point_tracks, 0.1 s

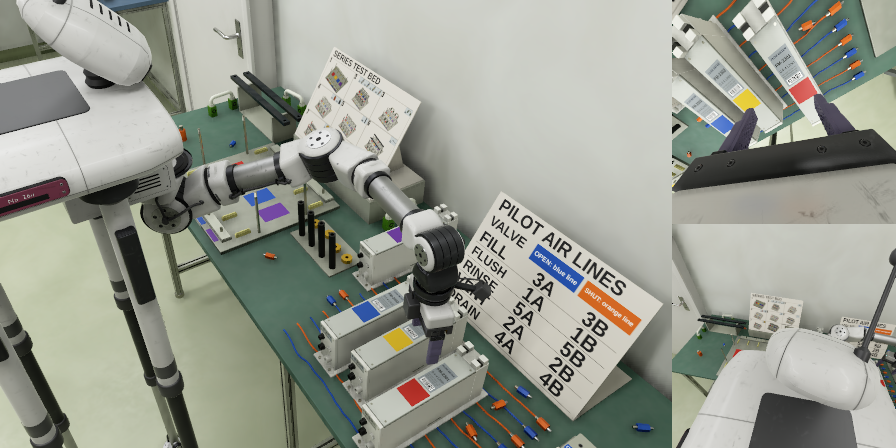R 165 211 1095, 0 77 64, 18 63 -76, 80. Base. Camera 1082, 1 -77 -64
0: (431.2, 292.4, 1.018)
1: (416.5, 317.1, 1.133)
2: (432.2, 359.2, 1.057)
base: (0.000, 0.000, 0.000)

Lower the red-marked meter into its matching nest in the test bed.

0: (439.9, 312.6, 1.035)
1: (417.4, 336.9, 1.146)
2: (448.1, 375.4, 1.078)
